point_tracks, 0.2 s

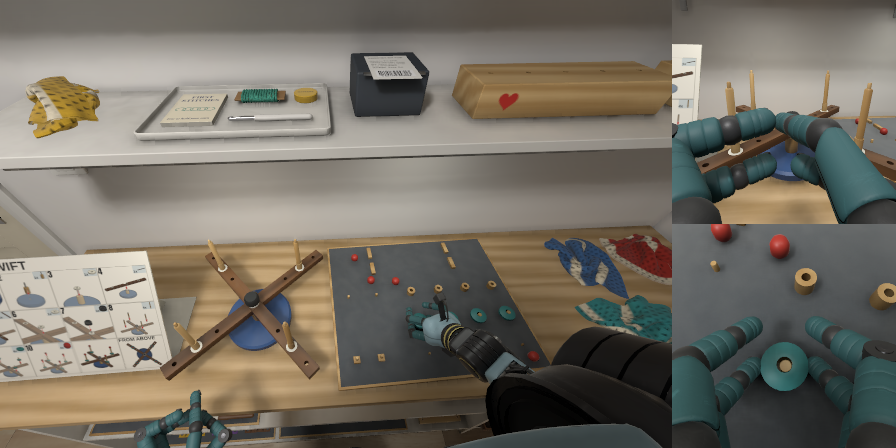R 219 239 729, -23 -2 97, 95 -23 22, 31, tips 19 -23 131, 19 23 131, -19 26 132, -19 -26 132. L -233 292 458, 3 -82 57, 100 2 -2, 0, tips 1 0 133, 19 -13 105, -19 -13 106, -19 13 105. Base. Head -24 46. Camera 725, 0 -70 -72
0: (447.1, 332.5, 0.612)
1: (410.0, 316.9, 0.724)
2: (427.0, 311.1, 0.735)
3: (0.019, -0.023, 0.131)
4: (0.019, 0.023, 0.131)
5: (-0.019, 0.026, 0.132)
6: (-0.019, -0.026, 0.132)
10: (166.6, 501.7, 0.389)
11: (199.7, 400.4, 0.458)
12: (187.7, 400.1, 0.458)
13: (0.001, 0.000, 0.133)
14: (0.019, -0.013, 0.105)
15: (-0.019, -0.013, 0.106)
16: (-0.019, 0.013, 0.105)
base: (0.000, 0.000, 0.000)
head: (-0.420, 0.799)

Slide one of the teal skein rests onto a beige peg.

0: (448.2, 330.1, 0.606)
1: (410.5, 314.8, 0.717)
2: (427.5, 309.0, 0.728)
3: (0.019, -0.024, 0.131)
4: (0.019, 0.023, 0.132)
5: (-0.019, 0.019, 0.130)
6: (-0.019, -0.020, 0.131)
10: (166.7, 501.5, 0.390)
11: (199.9, 400.2, 0.458)
12: (187.7, 399.9, 0.459)
13: (0.001, -0.001, 0.132)
16: (-0.019, 0.013, 0.106)
